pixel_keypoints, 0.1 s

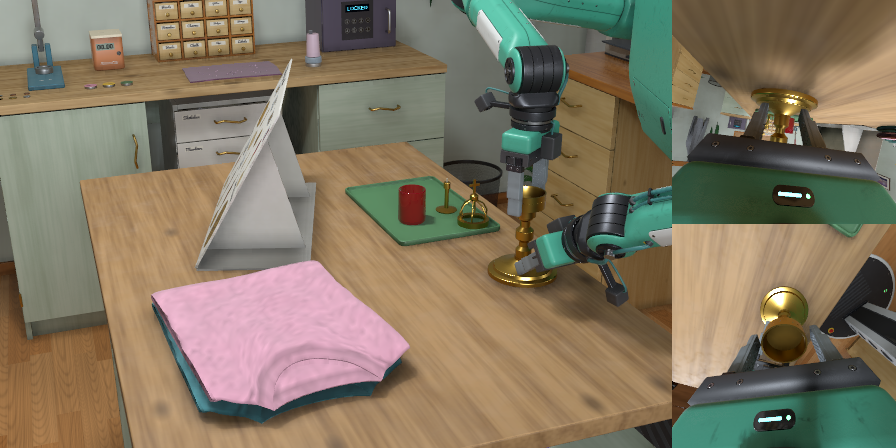R 302 -38 1437, 2 92 38, 59 -31 74, 74. L 319 63 1444, -33 29 90, -91 17 -38, 45. Camera 646, -2 -92 -38

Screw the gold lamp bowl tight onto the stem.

R693355500691480494686449505 L739532502682569502714559501
